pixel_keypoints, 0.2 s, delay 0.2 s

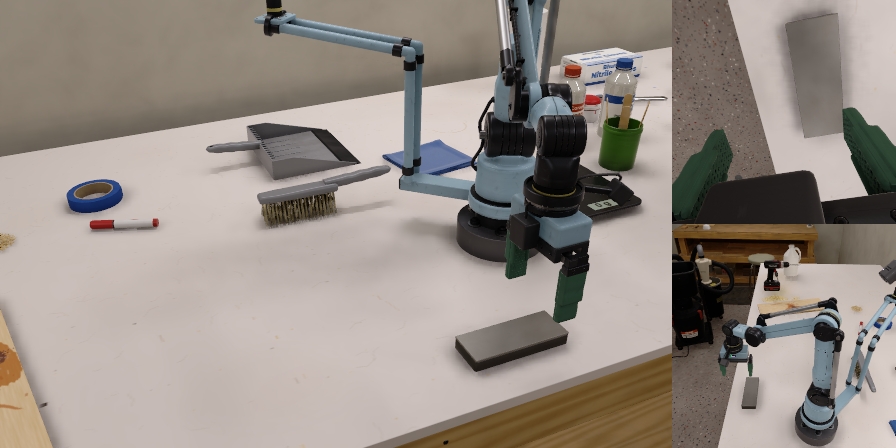R 266 85 837, 4 87 49, -35 -45 82, 94. Camera 632, -4 -87 -50

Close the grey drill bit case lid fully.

done
